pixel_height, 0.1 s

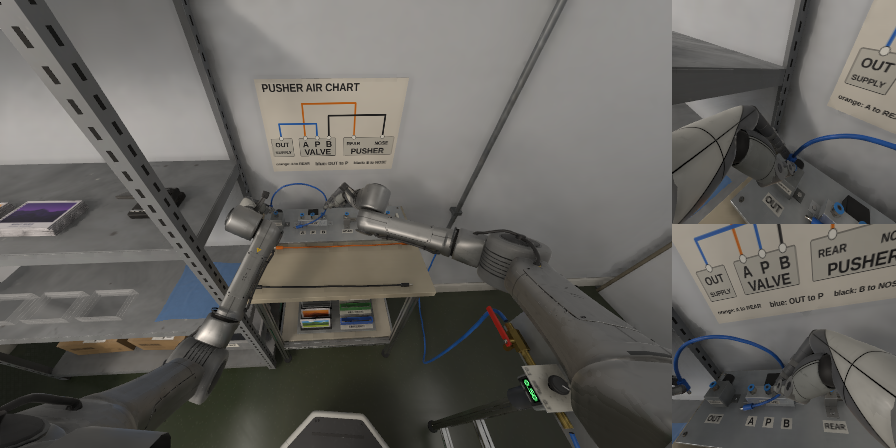R -32 526 636, -71 70 9, 12 -1 99, 0, tips 18 46 134, 18 55 135, 7 49 68, -11 46 60. L -244 528 623, 39 67 62, 82 5 -58, 0, tips 17 -40 134, 18 -61 136, 7 -48 67, -11 -47 60. Base. Head 3 44. Camera 671, 0 70 72, 100 0 0

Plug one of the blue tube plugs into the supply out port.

R326205145500500500501t504532484i506469483m500500500r500500500 L268206142502500497500t505485495i502515494m500500501r500500500 B500500500
